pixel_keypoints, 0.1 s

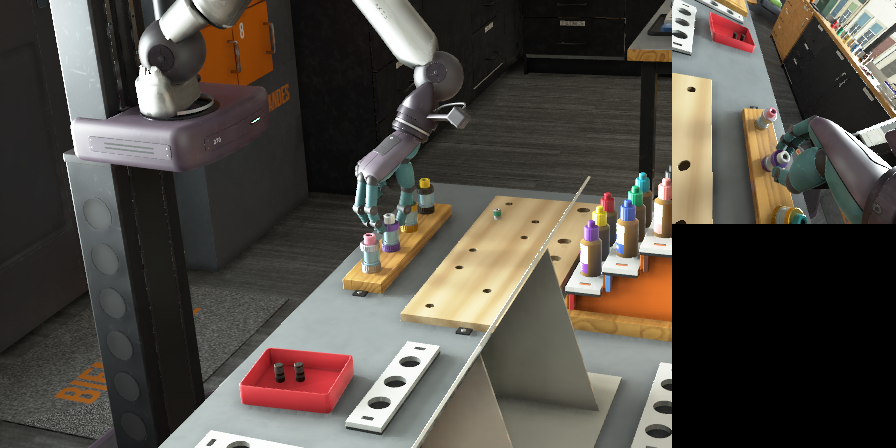R 84 -4 1748, 10 92 37, -90 24 -37, 21, tips 14 29 124, 23 66 125, 5 64 125, -10 43 56, -22 42 50. Base. Camera 733, -8 -92 -38

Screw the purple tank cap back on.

R547386498566488499540500497t500497500i500504500m500504500r500500500l500500500 B500500500
